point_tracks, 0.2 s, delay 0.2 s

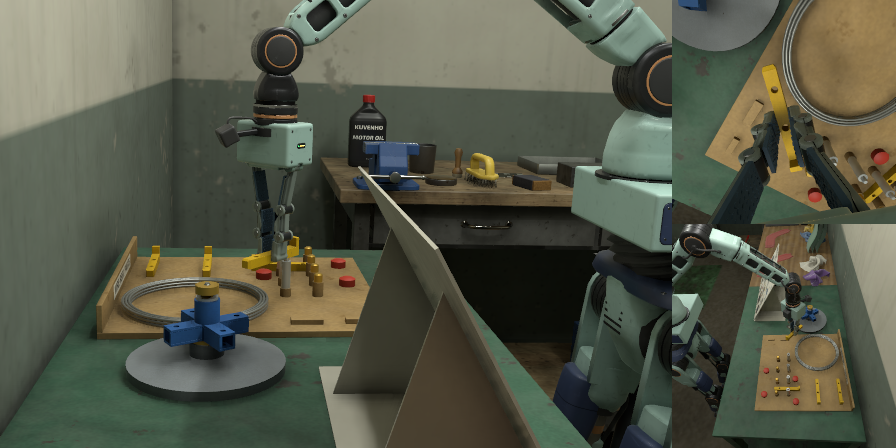R -94 32 1174, -4 98 21, -82 -15 55, 13. Base. Camera 1249, 4 -98 -21
0: (273.2, 163.8, 1.149)
1: (280.3, 246.7, 1.165)
2: (262.6, 242.9, 1.183)
base: (0.000, 0.000, 0.000)

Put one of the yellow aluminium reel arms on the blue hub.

0: (287.3, 178.5, 1.096)
1: (291.5, 265.1, 1.112)
2: (278.7, 261.1, 1.130)
